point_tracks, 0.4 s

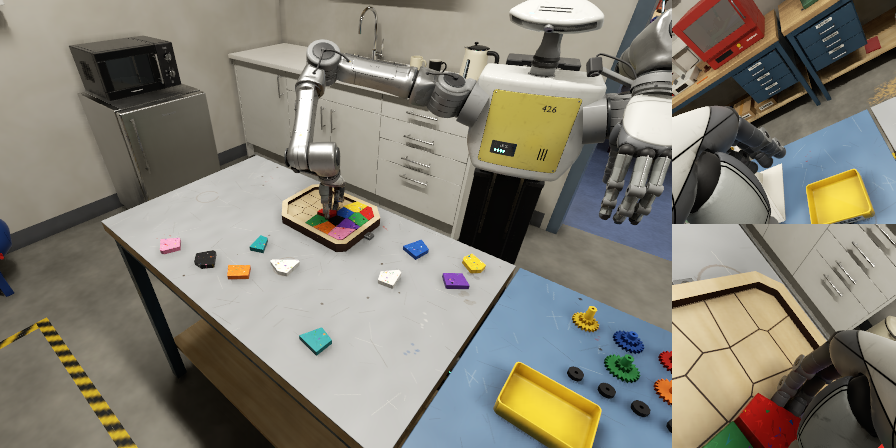R -22 -41 1178, -4 90 43, 29 -40 87, 40, tips 14 22 134, 26 77 135, 6 78 135, -11 47 60. L 432 -49 591, 0 81 58, 42 -53 74, 104, tips 9 10 133, 25 -112 135, 7 -113 135, -11 -113 131. Base. Camera 1543, 0 -81 -58
0: (329.4, 173.6, 1.126)
1: (325.2, 213.7, 1.152)
2: (331.0, 206.6, 1.204)
3: (0.014, 0.022, 0.134)
4: (0.026, 0.077, 0.135)
5: (0.006, 0.078, 0.135)
6: (-0.011, 0.047, 0.060)
10: (644.1, 117.8, 0.521)
11: (603.6, 174.8, 0.637)
12: (612.6, 211.6, 0.546)
13: (0.009, 0.010, 0.133)
14: (0.025, -0.112, 0.135)
15: (0.007, -0.113, 0.135)
16: (-0.011, -0.113, 0.131)
base: (0.000, 0.000, 0.000)

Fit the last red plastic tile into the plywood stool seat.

0: (329.6, 173.7, 1.126)
1: (325.6, 213.6, 1.153)
2: (331.2, 206.8, 1.203)
3: (0.014, 0.021, 0.134)
4: (0.025, 0.077, 0.136)
5: (0.007, 0.079, 0.135)
6: (-0.011, 0.046, 0.060)
10: (644.0, 117.5, 0.522)
11: (603.6, 174.6, 0.637)
12: (612.6, 211.3, 0.546)
